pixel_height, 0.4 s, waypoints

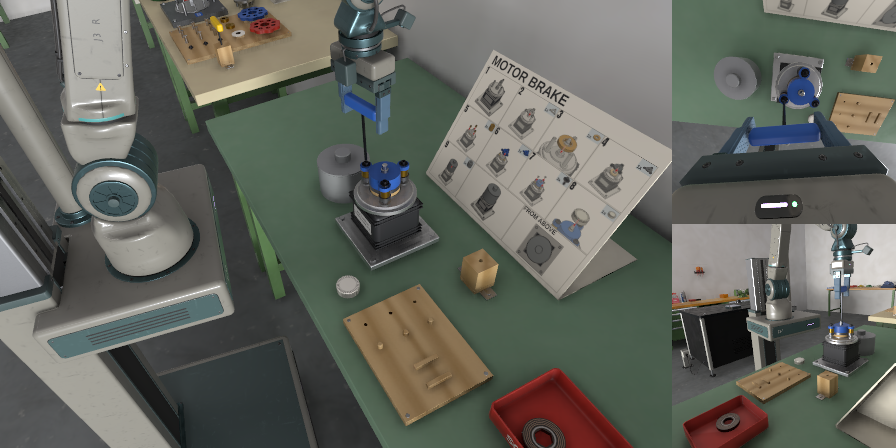R 12 465 747, -1 100 0, 61 1 -79, 84. Base. Camera 737, -6 70 72, 100 8 0

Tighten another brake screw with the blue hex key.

R363114272501394499490 B500500500
